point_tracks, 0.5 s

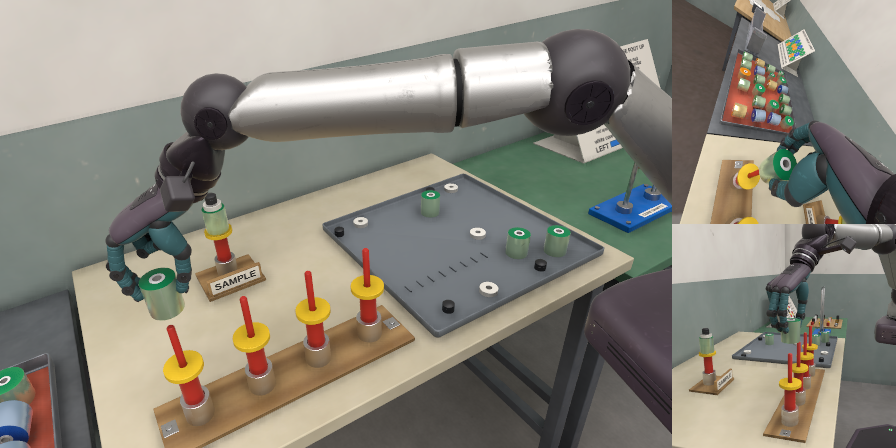R -218 75 608, 7 84 53, -100 7 2, 36, tips 15 20 124, 24 71 126, 6 71 125, -10 43 56, -22 42 51. Base. Camera 628, -7 -84 -53
0: (129.5, 199.5, 0.544)
1: (180.6, 282.5, 0.608)
2: (135.7, 285.6, 0.609)
3: (0.015, 0.020, 0.124)
4: (0.024, 0.071, 0.126)
5: (0.006, 0.071, 0.125)
6: (-0.010, 0.043, 0.056)
7: (-0.022, 0.042, 0.051)
base: (0.000, 0.000, 0.000)

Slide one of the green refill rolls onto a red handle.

0: (130.7, 208.6, 0.549)
1: (174.9, 290.6, 0.613)
2: (141.9, 292.7, 0.613)
3: (0.017, 0.046, 0.117)
4: (0.022, 0.056, 0.122)
5: (0.006, 0.059, 0.121)
7: (-0.021, 0.042, 0.051)
